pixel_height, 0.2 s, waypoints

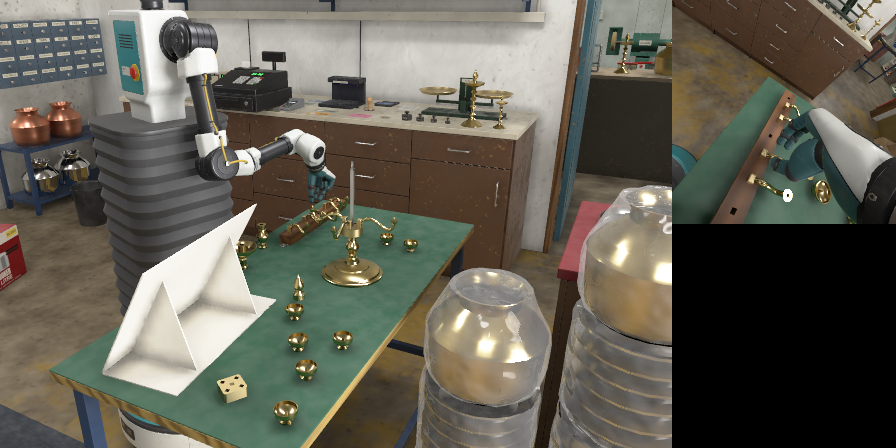R -76 630 1839, -14 99 1, 44 6 89, 20, tips 16 28 125, 21 63 125, 4 64 125, -9 38 59, -21 38 54. Base. Camera 740, 0 37 93, 100 1 0

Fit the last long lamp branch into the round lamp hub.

R312201093501502500501t500499500m500500500r500500500l500500501 B500500500
